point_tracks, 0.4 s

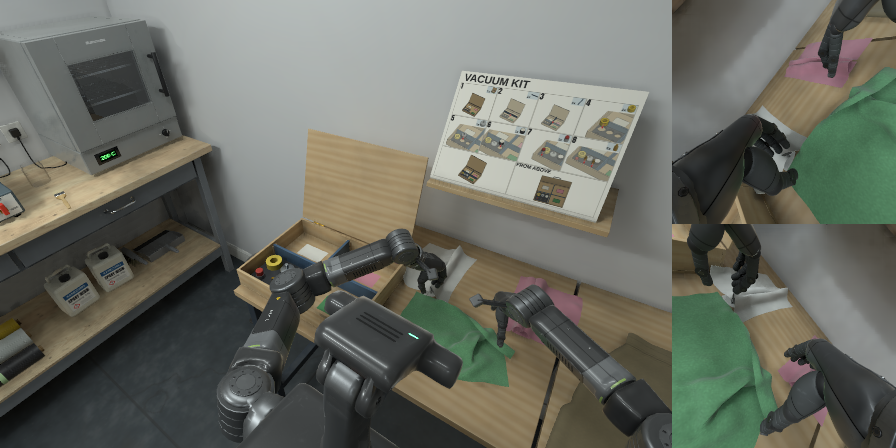R 428 264 975, 6 80 60, 24 -59 77, 96, tips 15 -11 123, 21 105 125, 4 106 125, -12 106 122, -28 101 104. L 277 185 1089, 6 80 60, -87 34 -36, 32, tips 15 -24 124, 21 -70 125, 4 -71 125, -13 -71 121, -28 -73 109. Base. Camera 903, -6 -80 -60
0: (507.3, 291.8, 0.903)
1: (499.4, 341.4, 0.931)
2: (495.0, 306.1, 1.020)
3: (0.015, -0.011, 0.123)
4: (0.021, 0.105, 0.125)
5: (0.004, 0.106, 0.125)
6: (-0.012, 0.106, 0.122)
7: (-0.028, 0.101, 0.104)
10: (433.1, 255.4, 1.017)
11: (422.1, 289.2, 1.080)
12: (435.8, 282.2, 1.099)
13: (0.015, -0.024, 0.124)
14: (0.021, -0.070, 0.125)
15: (0.004, -0.071, 0.125)
16: (-0.013, -0.071, 0.121)
17: (-0.028, -0.073, 0.109)
base: (0.000, 0.000, 0.000)

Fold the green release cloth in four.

0: (509.3, 302.4, 0.879)
1: (504.2, 348.4, 0.916)
2: (493.6, 320.1, 0.986)
3: (0.015, 0.009, 0.125)
4: (0.021, 0.087, 0.126)
5: (0.004, 0.087, 0.125)
6: (-0.012, 0.088, 0.122)
7: (-0.028, 0.085, 0.109)
10: (421.9, 267.2, 0.985)
11: (410.1, 300.9, 1.050)
12: (426.6, 294.3, 1.066)
13: (0.015, -0.022, 0.124)
14: (0.021, -0.072, 0.125)
15: (0.004, -0.072, 0.125)
16: (-0.013, -0.073, 0.121)
17: (-0.028, -0.075, 0.109)
